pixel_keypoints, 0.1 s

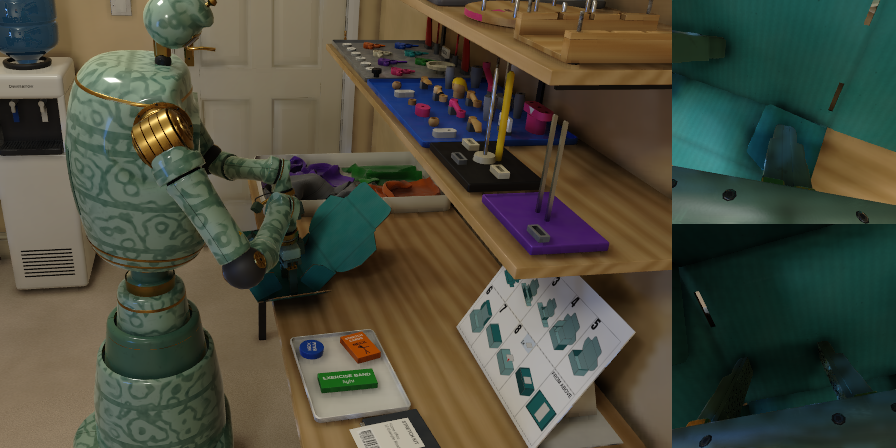R -122 148 1832, 5 88 46, -33 -42 84, 69. L -114 54 1955, 23 95 23, -30 -15 94, 0. Base. Camera 1689, 4 -90 -43

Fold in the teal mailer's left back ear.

R449528502458601500448574504 L450475498462533500463536500 B500500500
